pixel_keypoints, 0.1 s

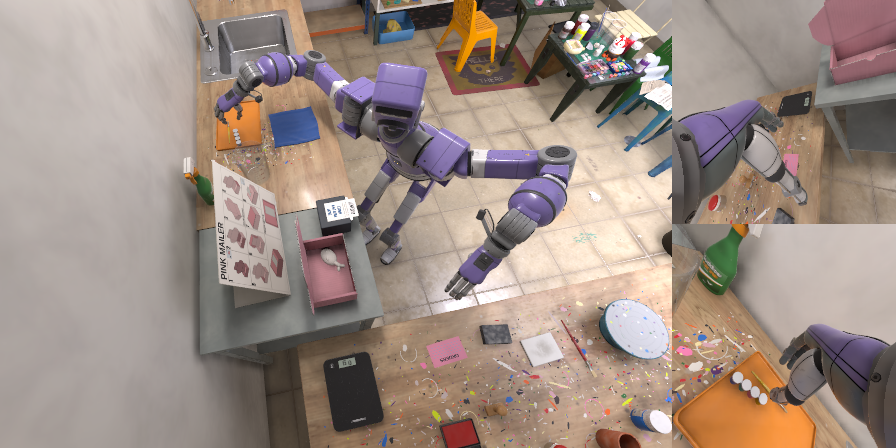R -432 -434 1291, -18 33 93, -89 34 -29, 40, tips 15 19 125, 21 74 125, 4 75 126, -13 76 121. L 367 153 917, 3 45 89, 68 -66 31, 96, tips 15 12 123, 21 -106 124, 4 -106 125, -13 -107 122. Base. Camera 1065, -3 -45 -89

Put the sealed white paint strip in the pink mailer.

R392317512401345509390349512t500500500i500500500m500500500r500500500 L638555500 B500500500
